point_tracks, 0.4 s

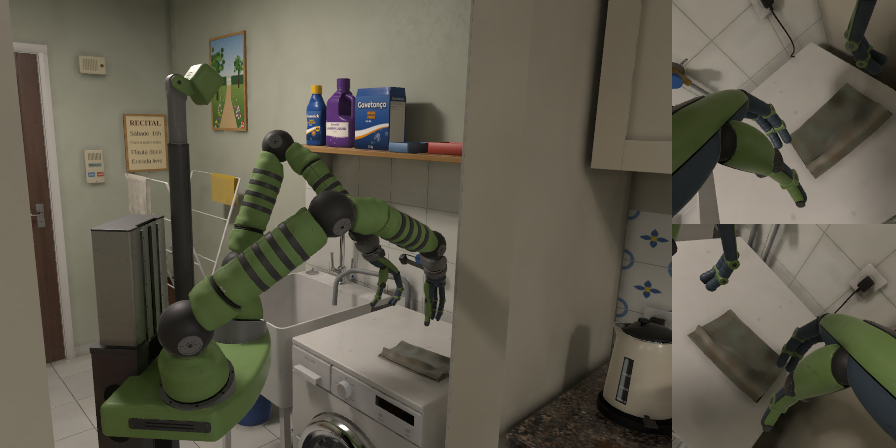R 277 273 1497, -7 99 9, 48 -4 88, 60, tips 15 3 145, 23 78 144, 6 78 144. L 149 245 1636, -12 99 12, -84 -3 -54, 60, tips 15 -3 146, 23 -78 144, 7 -78 144. Camera 750, 1 -98 -19
0: (433.9, 276.4, 1.487)
1: (425.9, 319.9, 1.462)
2: (434.5, 314.3, 1.532)
3: (0.015, 0.003, 0.145)
4: (0.023, 0.078, 0.144)
5: (0.006, 0.078, 0.144)
10: (386.8, 263.4, 1.621)
11: (371.8, 300.9, 1.615)
12: (391.8, 299.6, 1.658)
13: (0.015, -0.003, 0.146)
14: (0.023, -0.078, 0.144)
15: (0.007, -0.078, 0.144)

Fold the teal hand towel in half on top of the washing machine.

done
